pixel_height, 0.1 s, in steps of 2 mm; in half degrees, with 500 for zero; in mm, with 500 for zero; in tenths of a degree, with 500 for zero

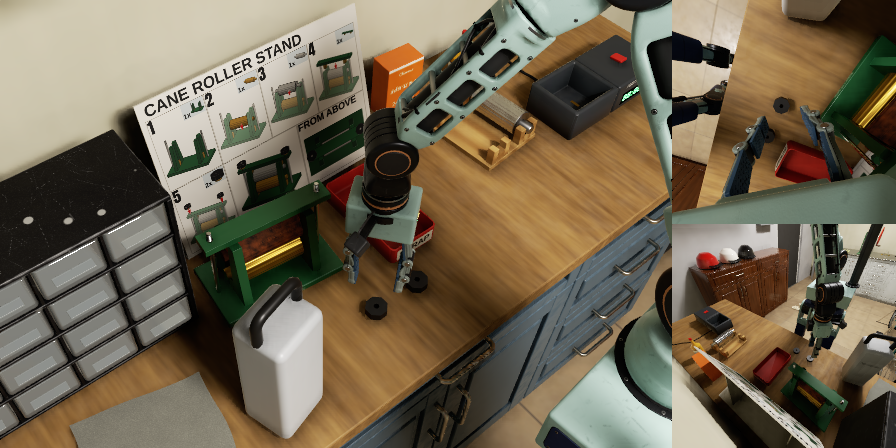R 75 949 677, -1 100 1, -97 -1 23, 58. Base. Camera 1876, 1 77 63, 100 -1 0

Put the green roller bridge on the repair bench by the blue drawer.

R363257478499514499500
